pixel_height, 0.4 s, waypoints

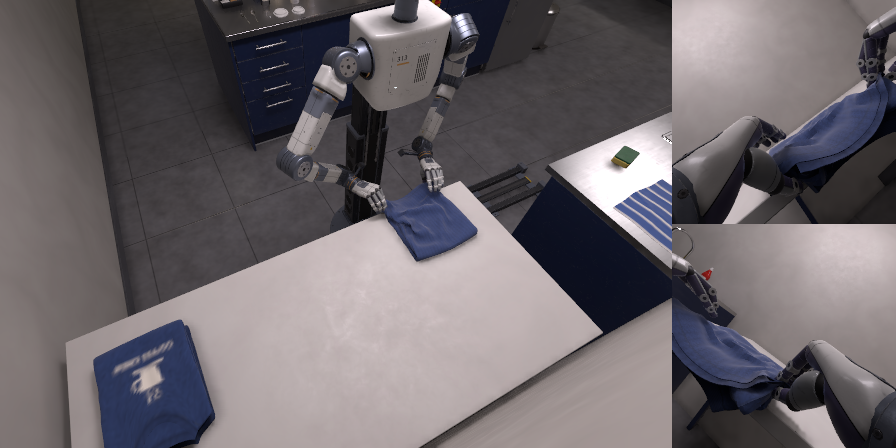R 190 1142 916, 58 65 -50, 49 -76 -42, 2, tips 15 34 126, 22 49 125, 3 52 126, -12 47 122, -28 49 110. L 388 1156 1018, 7 64 -76, -6 77 64, 72, tips 15 -9 127, 21 -95 127, 4 -98 126, -13 -97 122, -28 -97 106. Base. Camera 1183, 0 81 59, 100 0 0

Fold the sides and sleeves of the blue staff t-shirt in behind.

R383205042500500501498t501521493i498491496m501495497r500501500l500500500 L427187031501500500514t500513497i500496498m500500500r500501500l500501501 B500500500
